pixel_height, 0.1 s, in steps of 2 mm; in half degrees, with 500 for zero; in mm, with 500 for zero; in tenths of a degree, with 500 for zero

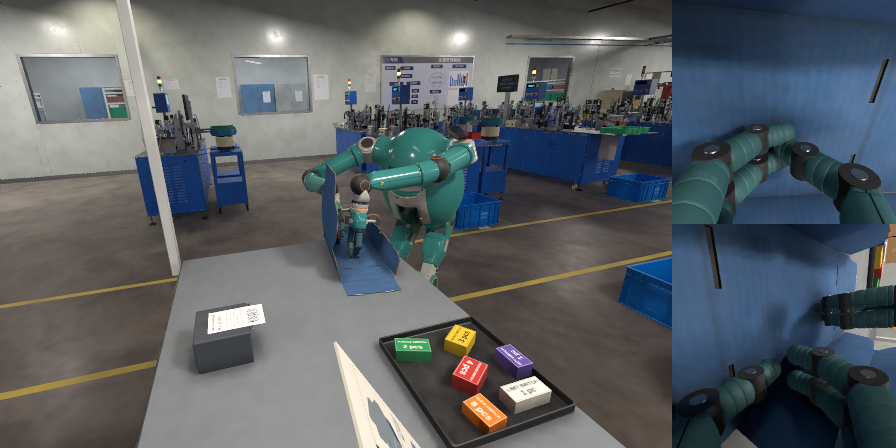R -4 471 1218, 13 57 -81, 10 -82 -56, 4, tips 0 -11 146, 12 10 146, -12 10 147. L 47 486 1079, -11 98 -14, 18 -12 -98, 0, tips 0 1 143, 12 0 143, -12 -1 145. Base. Camera 1304, -1 33 94, 100 3 0

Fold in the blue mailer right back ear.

R336236416500500500501t500500500i500500500m500502500 L354257402501500500500t500481488i500514494m500516491 B500500500
